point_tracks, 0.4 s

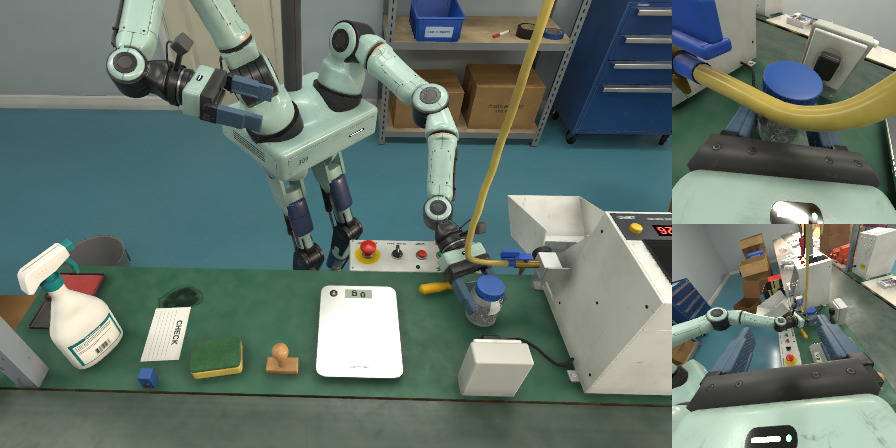R -133 -207 764, 97 23 11, -9 72 -69, 87. L 311 163 898, 35 84 -43, -93 25 -26, 63. Camera 796, 0 -72 -69
0: (191.2, 88.1, 0.750)
1: (265.6, 90.6, 0.801)
2: (253.0, 122.9, 0.727)
10: (457.8, 251.5, 0.950)
11: (467.7, 307.5, 0.888)
12: (501.3, 295.5, 0.909)

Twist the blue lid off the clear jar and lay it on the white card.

0: (220.9, 105.7, 0.729)
1: (288.3, 123.8, 0.804)
2: (277.2, 160.0, 0.739)
10: (434.7, 248.0, 0.949)
11: (441.5, 302.3, 0.884)
12: (472.9, 294.0, 0.899)
